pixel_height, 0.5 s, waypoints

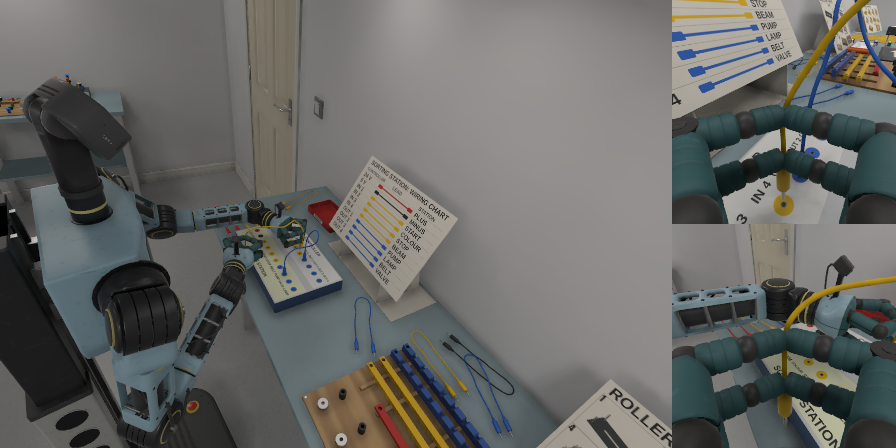R -214 684 843, 0 8 100, 100 0 0, 0, tips 19 -4 109, 19 7 110, -19 7 108, -19 -6 108. L -36 734 937, 86 7 -50, -50 0 -86, 0, tips 19 5 109, 19 -6 109, -19 -7 108, -19 6 108. Base. Camera 862, 5 58 81, 100 -9 0

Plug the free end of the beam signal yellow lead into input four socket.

R245239177t500507494i500489491m500492493r500508493 L305241112500500500501t500493494i500510492m500509492r500491493 B500500500
